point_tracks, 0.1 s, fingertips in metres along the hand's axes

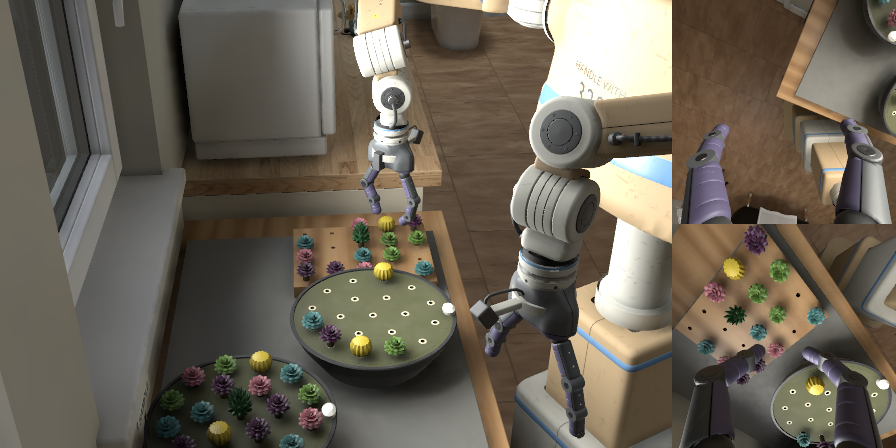R 97 -20 1598, 2 85 52, 75 34 -58, 43, tips 0 -30 146, 0 30 146. L 221 179 1000, 2 85 53, -47 -46 76, 126, tips 0 75 146, 0 -74 147. Base. Camera 982, -2 -85 -53
0: (390.0, 151.7, 1.536)
1: (375.3, 206.0, 1.617)
2: (402.9, 217.5, 1.580)
3 thumb: (0.000, -0.030, 0.146)
4 index: (0.000, 0.030, 0.146)
10: (542.8, 296.1, 0.937)
11: (492.9, 345.8, 1.055)
12: (575.7, 423.2, 0.945)
13 thumb: (0.000, 0.075, 0.146)
14 index: (0.000, -0.074, 0.147)
base: (0.000, 0.000, 0.000)

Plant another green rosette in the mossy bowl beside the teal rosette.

0: (389.5, 142.7, 1.579)
1: (375.1, 195.7, 1.660)
2: (402.1, 206.9, 1.624)
10: (542.8, 296.8, 0.937)
11: (492.8, 346.4, 1.056)
12: (575.5, 423.8, 0.945)
